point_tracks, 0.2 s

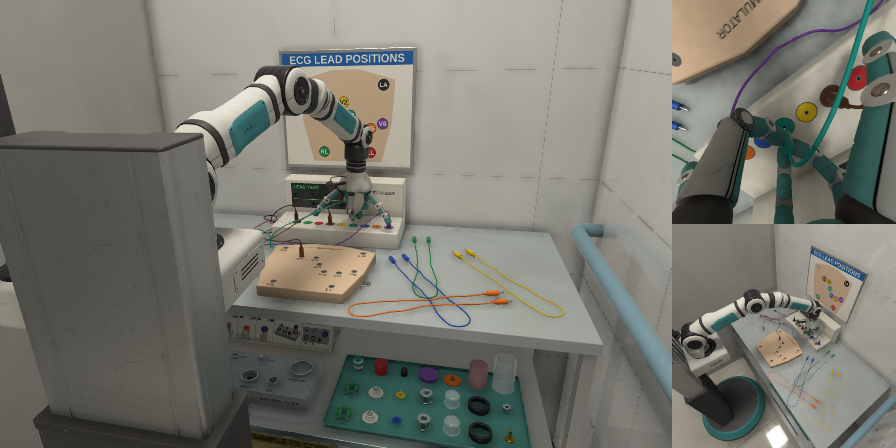R 54 -21 1441, -3 93 36, 24 -34 91, 15, tips 0 -10 131, 109 -36 131, 7 13 133, -12 17 141, -112 -36 129. Base. Camera 570, -3 -94 -35
0: (354.3, 178.8, 1.398)
1: (351.3, 218.2, 1.426)
2: (353.6, 214.5, 1.457)
3: (0.000, -0.010, 0.131)
4: (0.109, -0.036, 0.131)
5: (0.007, 0.013, 0.133)
6: (-0.012, 0.017, 0.141)
7: (-0.112, -0.036, 0.129)
base: (0.000, 0.000, 0.000)

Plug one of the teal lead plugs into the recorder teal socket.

0: (354.5, 180.3, 1.400)
1: (351.9, 218.8, 1.434)
2: (353.3, 216.7, 1.453)
3: (0.000, -0.002, 0.124)
4: (0.111, -0.036, 0.130)
5: (0.001, 0.000, 0.123)
7: (-0.111, -0.036, 0.130)
